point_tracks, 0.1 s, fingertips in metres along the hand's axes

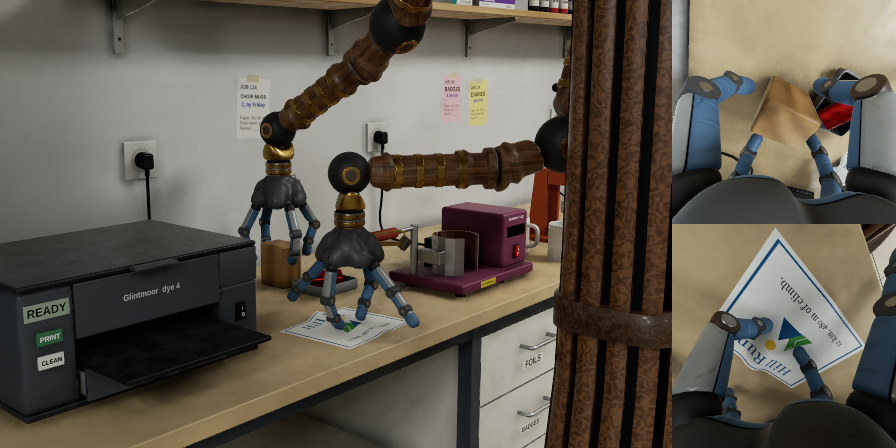R 27 181 1616, 1 98 19, -61 15 -78, 49, tips 0 -35 179, 146 0 158, 0 33 179, -146 0 158. L -130 64 1915, 0 98 18, 88 -9 46, 113, tips 0 66 179, 66 0 179, 0 -66 179, -66 0 179. Camera 494, -1 -98 -18
0: (348.6, 255.7, 1.594)
1: (359.1, 311.2, 1.643)
2: (338.2, 319.6, 1.589)
3 thumb: (0.000, -0.035, 0.179)
4 index: (0.146, 0.000, 0.158)
5 middle: (0.000, 0.033, 0.179)
6 ring: (-0.146, 0.000, 0.158)
10: (278.1, 199.5, 1.893)
11: (304.7, 247.6, 1.946)
12: (252.2, 253.5, 1.885)
13 thumb: (0.000, 0.066, 0.179)
14 index: (0.066, 0.000, 0.179)
15 middle: (0.000, -0.066, 0.179)
16 ring: (-0.066, 0.000, 0.179)

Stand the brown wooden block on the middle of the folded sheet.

0: (349.0, 257.8, 1.595)
1: (358.4, 313.8, 1.641)
2: (339.9, 321.2, 1.593)
3 thumb: (0.000, -0.032, 0.179)
4 index: (0.146, 0.000, 0.157)
5 middle: (0.000, 0.028, 0.179)
6 ring: (-0.146, 0.000, 0.157)
10: (278.0, 199.7, 1.893)
11: (304.7, 247.8, 1.946)
12: (252.1, 253.8, 1.885)
